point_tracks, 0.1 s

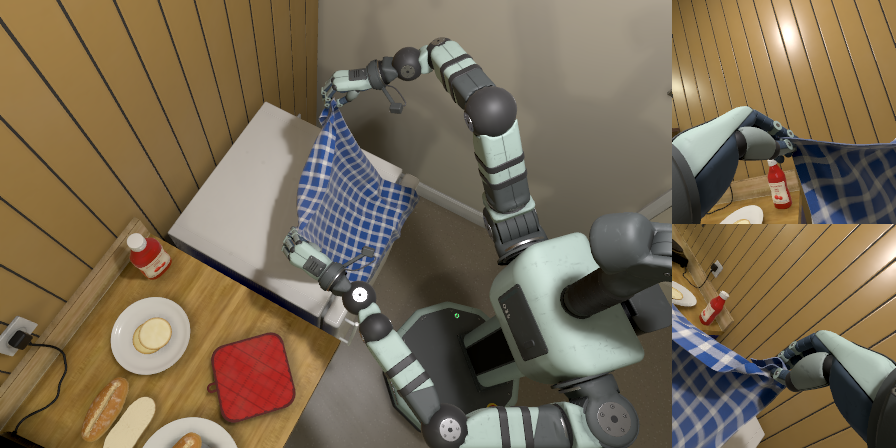R -9 -280 1192, -44 42 79, -90 -20 -40, 0, tips 12 36 103, 18 49 105, 3 48 105, -11 44 103. L -92 23 1108, -44 -50 74, 71 31 64, 0, tips 12 -40 104, 21 -44 106, 4 -37 104, -11 -38 102. Camera 1417, 5 -39 -92
0: (355.7, 70.1, 1.097)
1: (335.1, 104.9, 1.196)
2: (327.5, 102.4, 1.188)
3: (0.012, 0.036, 0.103)
4: (0.018, 0.049, 0.105)
5: (0.003, 0.048, 0.105)
6: (-0.011, 0.044, 0.103)
10: (315.7, 264.5, 1.019)
11: (296.3, 234.8, 1.114)
12: (289.3, 232.0, 1.101)
13: (0.012, -0.040, 0.104)
14: (0.021, -0.044, 0.106)
15: (0.004, -0.037, 0.104)
16: (-0.011, -0.038, 0.102)

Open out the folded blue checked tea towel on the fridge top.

0: (371.1, 67.9, 1.091)
1: (351.6, 104.9, 1.190)
2: (343.9, 101.7, 1.184)
3: (0.015, 0.050, 0.097)
4: (0.017, 0.039, 0.101)
5: (0.003, 0.043, 0.102)
6: (-0.011, 0.044, 0.102)
10: (323.2, 263.3, 1.005)
11: (306.3, 232.4, 1.103)
12: (299.3, 229.0, 1.090)
13: (0.015, -0.058, 0.096)
14: (0.016, -0.028, 0.099)
15: (0.004, -0.034, 0.102)
16: (-0.011, -0.039, 0.102)
